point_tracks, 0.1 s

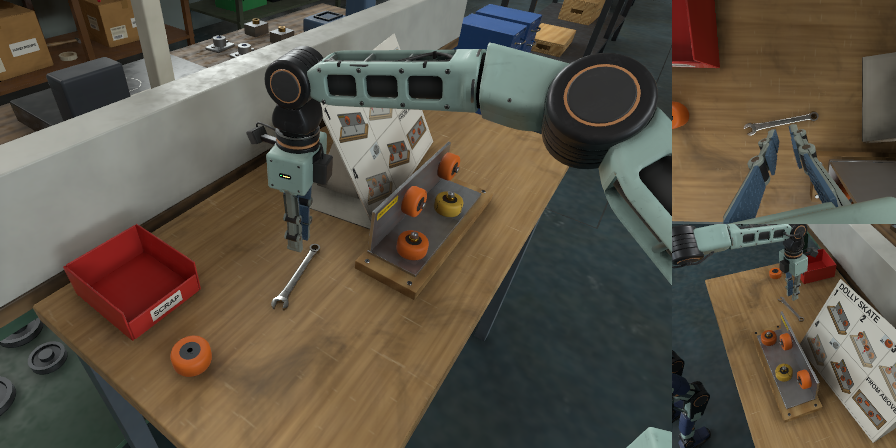R -64 18 772, -5 76 65, 33 -60 73, 21. Camera 615, 5 -76 -65
0: (297.2, 176.4, 0.694)
1: (293.1, 241.2, 0.757)
2: (302.4, 226.4, 0.787)

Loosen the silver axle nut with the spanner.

0: (298.0, 177.8, 0.698)
1: (292.1, 241.5, 0.762)
2: (304.8, 228.0, 0.790)
